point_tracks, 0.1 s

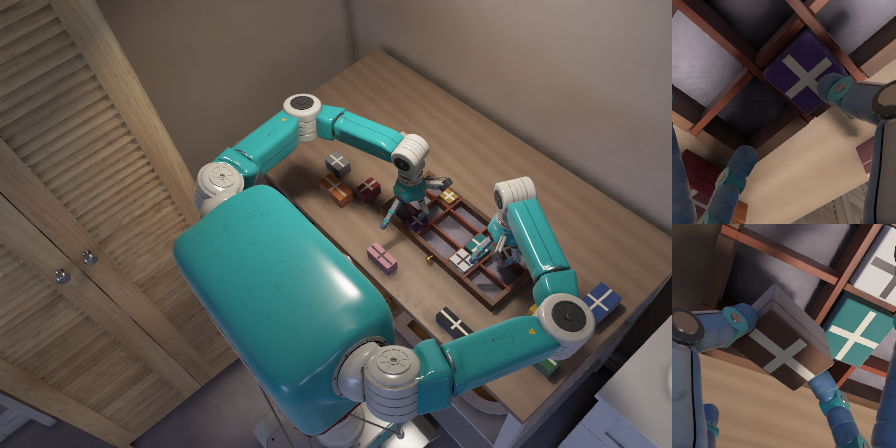R 396 60 1302, 14 55 82, -30 -77 57, 47, tips 0 -29 123, 78 0 121, 0 31 123, -77 0 121. L 195 -42 1435, 12 56 82, 62 61 -50, 55, tips 0 34 123, 92 0 112, 0 -34 123, -95 0 110. Base. Camera 1261, -13 -56 -82
0: (508.6, 220.1, 1.204)
1: (509.2, 259.8, 1.284)
2: (495.8, 237.4, 1.321)
3: (0.000, -0.029, 0.123)
4: (0.078, 0.000, 0.121)
5: (0.000, 0.031, 0.123)
6: (-0.077, 0.000, 0.121)
10: (409.5, 178.3, 1.337)
11: (420.0, 215.6, 1.417)
12: (400.2, 198.6, 1.454)
13: (0.000, 0.034, 0.123)
14: (0.092, 0.000, 0.112)
15: (0.000, -0.034, 0.123)
16: (-0.095, 0.000, 0.110)
base: (0.000, 0.000, 0.000)

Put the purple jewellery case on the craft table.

0: (513.5, 242.5, 1.172)
1: (509.3, 280.0, 1.255)
2: (503.8, 260.3, 1.285)
3: (0.000, -0.016, 0.119)
4: (0.076, 0.000, 0.122)
5: (0.000, 0.013, 0.117)
6: (-0.076, 0.000, 0.121)
10: (414.9, 183.2, 1.332)
11: (425.3, 220.4, 1.411)
12: (405.2, 203.1, 1.449)
13: (0.000, 0.035, 0.123)
14: (0.096, 0.000, 0.108)
15: (0.000, -0.035, 0.123)
16: (-0.097, 0.000, 0.108)
